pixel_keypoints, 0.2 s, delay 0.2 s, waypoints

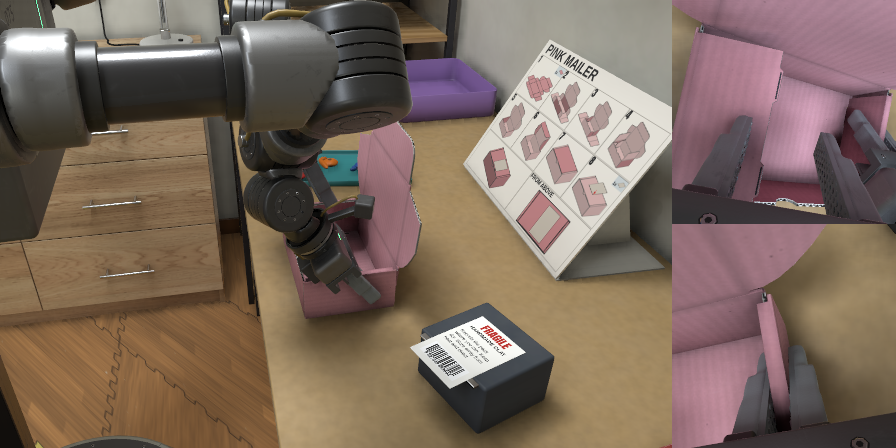R 49 98 898, 59 61 52, 21 51 -84, 9. L -16 -44 967, 46 84 29, 20 22 -95, 47. Base. Camera 585, 0 -85 -52

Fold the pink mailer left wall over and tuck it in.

R483529503530595499533608507 L453303518492408520485401514 B500500500
